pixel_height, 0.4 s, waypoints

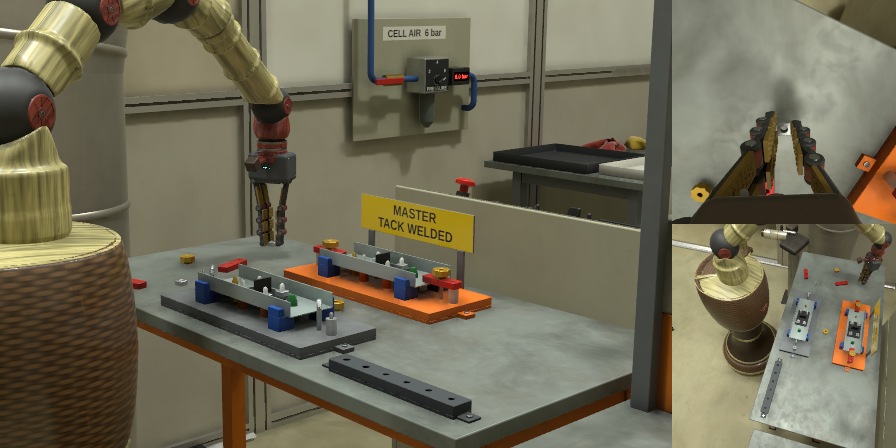R -133 487 2218, 0 100 0, 91 0 -41, 17. Base. Camera 530, 0 20 98, 100 0 0

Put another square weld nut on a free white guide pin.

R272222072500500500494 B500500500
